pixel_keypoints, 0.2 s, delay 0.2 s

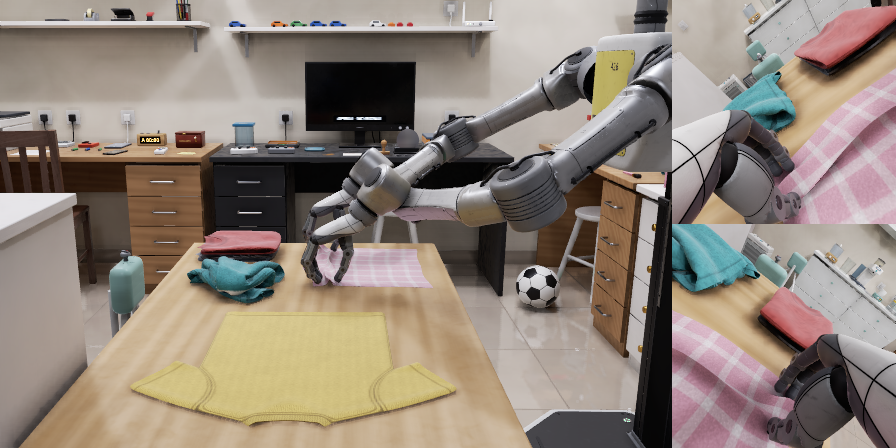R -27 55 1664, -5 97 24, -100 -5 1, 30, tips 15 30 134, 25 76 136, 6 76 136, -12 76 132. L -16 111 1432, -5 97 24, 100 5 0, 26, tips 15 -31 133, 25 -71 135, 6 -75 135, -11 -72 131. Base. Camera 1222, 0 -97 -24

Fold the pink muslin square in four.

R491464501496534501481532501t501503500i500494498m500497499r500495500 L494497500501578500483576500t500493499i500505499m500503500r500503500 B500500500
